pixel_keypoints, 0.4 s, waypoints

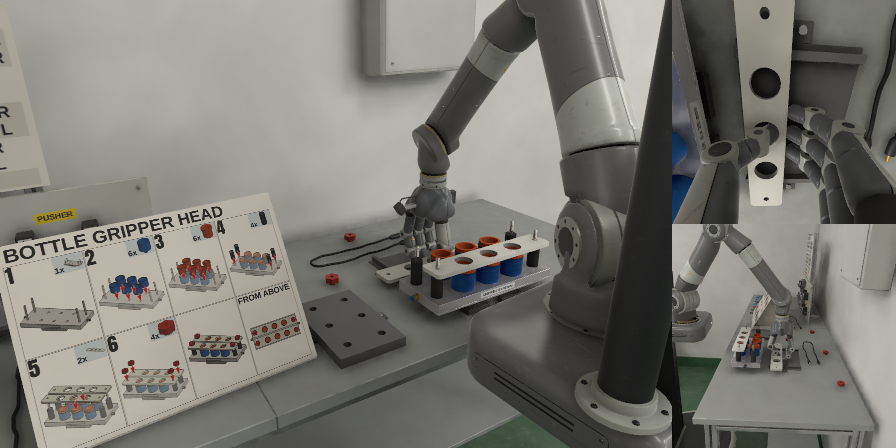R 218 74 1181, 2 92 39, -47 -34 82, 7, tips 0 -18 175, 30 13 178, 0 12 178, -30 13 178. Base. Camera 524, -4 -93 -36

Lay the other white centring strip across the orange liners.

R593474500593548502588543498t500506498i500496499m500496498r500496500 B500500500
